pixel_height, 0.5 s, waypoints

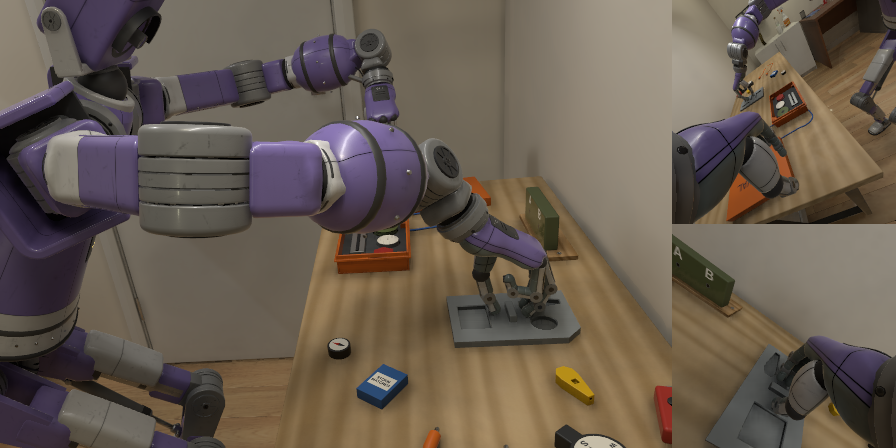R 184 426 635, 0 100 0, 100 0 -8, 24, tips 15 27 124, 23 66 126, 6 66 125, -10 40 66. L 51 360 1141, 0 100 0, -5 0 100, 22, tips 16 -21 125, 15 -72 126, 7 -43 74, -10 -40 66. Base. Camera 451, -5 41 91, 99 11 0

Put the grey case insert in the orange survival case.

R510304024500500500489t500504500i500491500m500493500r500500500 L379152092500500500501t500500500i500501500m500500500r500500500
